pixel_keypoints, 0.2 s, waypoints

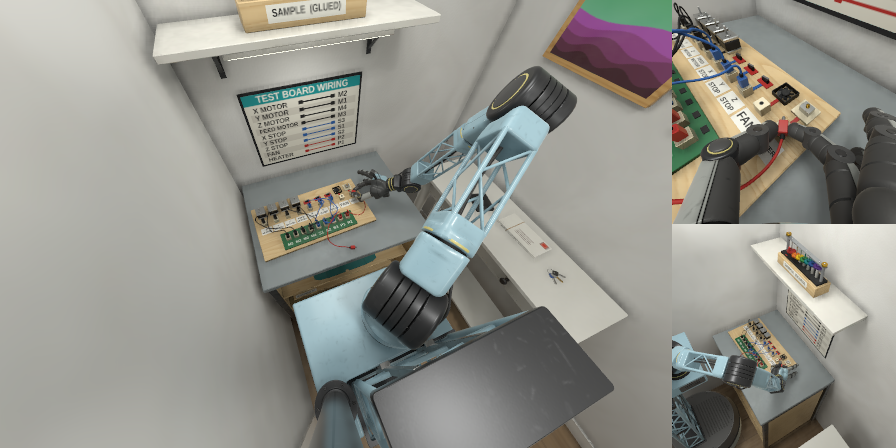R 100 -162 1107, -77 7 64, 35 -79 51, 10, tips 0 -19 176, 30 108 170, 0 14 178, -30 108 170. Base. Camera 900, 0 -54 -84

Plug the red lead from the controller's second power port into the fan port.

R540445502518452505520449498t500503499i500502499m500495498r500502499 B500500500
